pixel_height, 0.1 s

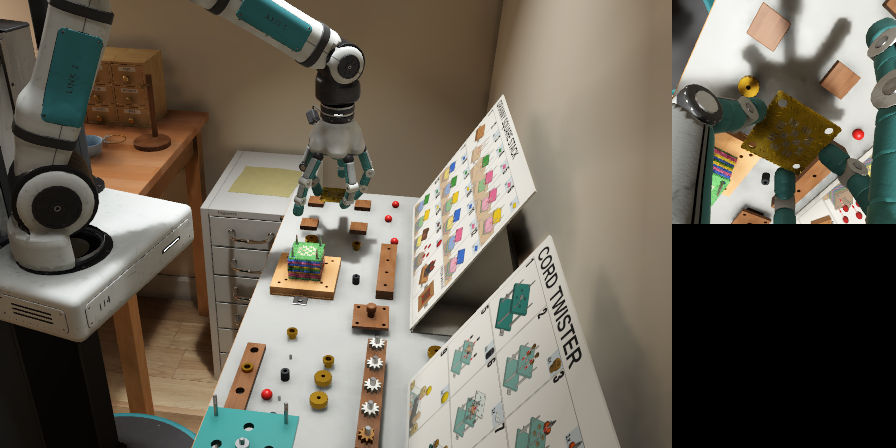R 13 552 1090, 0 100 1, 90 0 -44, 54, tips 0 -34 146, 89 -29 145, 22 30 147, -20 28 146, -89 -28 145. Base. Camera 658, 1 49 87, 100 -3 0

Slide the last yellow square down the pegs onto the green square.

R326200110499500500485t500506498i500500500m496494498r503497499l499500500 B500500500
